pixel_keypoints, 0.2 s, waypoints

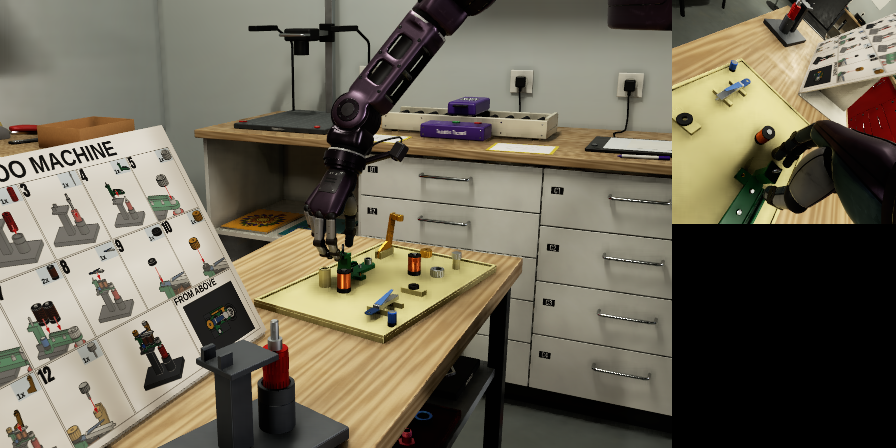R 7 35 1147, 12 90 42, -57 41 -71, 29, tips 12 18 104, 20 60 106, 6 60 105, -8 34 56, -18 32 50. Base. Camera 402, 0 -96 -27

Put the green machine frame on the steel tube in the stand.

R496448509515542510495566507t500500500r500500500l500500499 B500500500
